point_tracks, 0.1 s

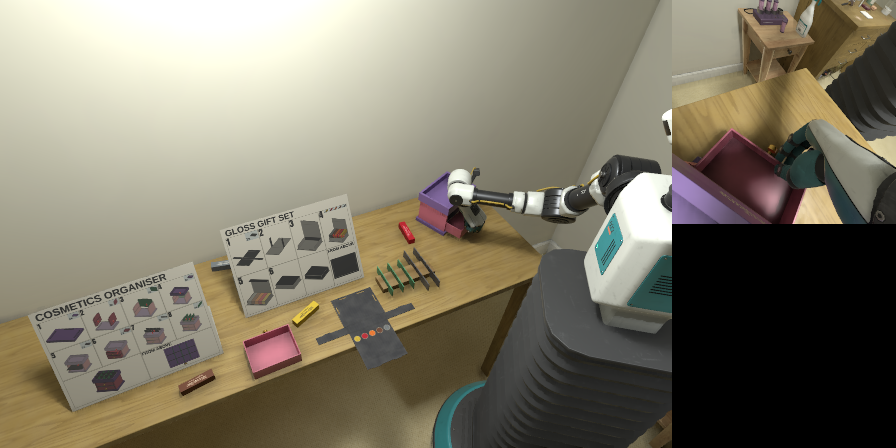R 492 5 1638, -7 48 87, 77 58 -26, 0, tips 14 40 125, 21 53 124, 4 52 122, -10 40 67, -22 39 59. Base. Camera 1981, -2 -72 -69
0: (479.3, 207.7, 1.533)
1: (465.4, 222.8, 1.640)
2: (470.0, 225.9, 1.635)
3: (0.014, 0.040, 0.125)
4: (0.021, 0.053, 0.124)
5: (0.004, 0.052, 0.122)
6: (-0.010, 0.040, 0.067)
7: (-0.022, 0.039, 0.059)
base: (0.000, 0.000, 0.000)

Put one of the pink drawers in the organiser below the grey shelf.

0: (479.4, 207.6, 1.533)
1: (465.4, 222.7, 1.640)
2: (470.0, 225.8, 1.635)
3: (0.014, 0.041, 0.125)
4: (0.021, 0.052, 0.124)
5: (0.004, 0.051, 0.122)
